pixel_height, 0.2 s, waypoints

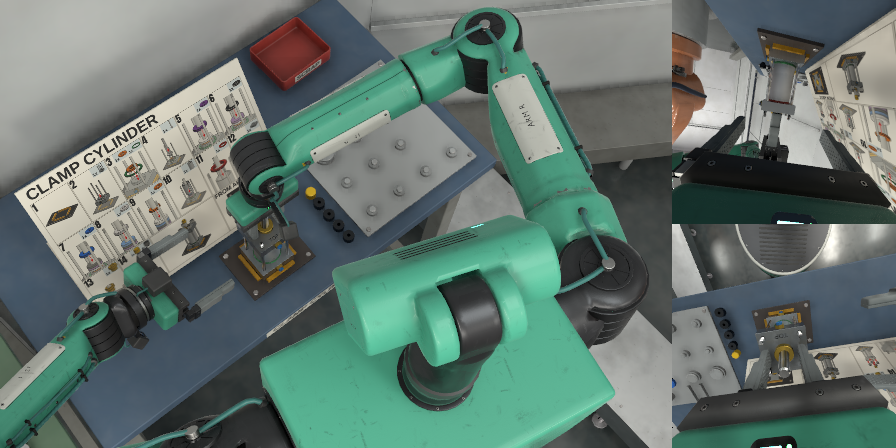R -70 1296 605, 0 100 0, -77 0 -63, 40. L -167 1298 536, 72 21 66, -67 0 74, 110. Base. Camera 1436, 4 91 42, 100 -4 0

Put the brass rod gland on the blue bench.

R264222140500500500495 L203260138 B500500500
